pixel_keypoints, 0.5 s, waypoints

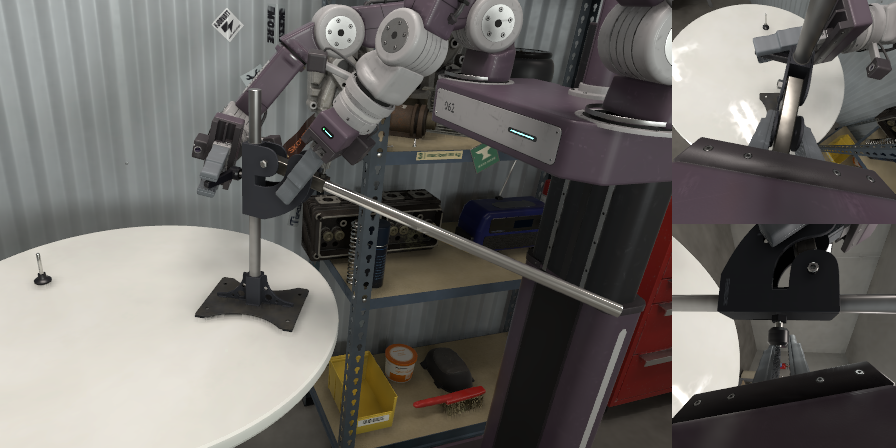R -183 -61 715, 3 49 -87, 29 -84 -46, 14. L -62 -51 726, -58 62 53, 41 -34 84, 29. Camera 467, 7 -91 -40

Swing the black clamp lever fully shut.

R390408513381467513371442517 L505357501464440494452451507
